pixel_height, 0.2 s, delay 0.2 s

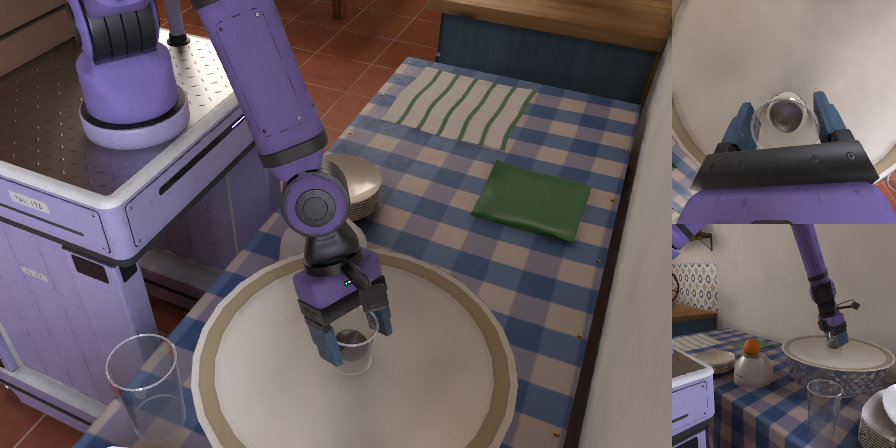R 23 623 508, 25 91 -33, -80 0 -61, 67. Camera 821, 0 65 76, 100 0 0

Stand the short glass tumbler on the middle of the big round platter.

R355335198500500500496
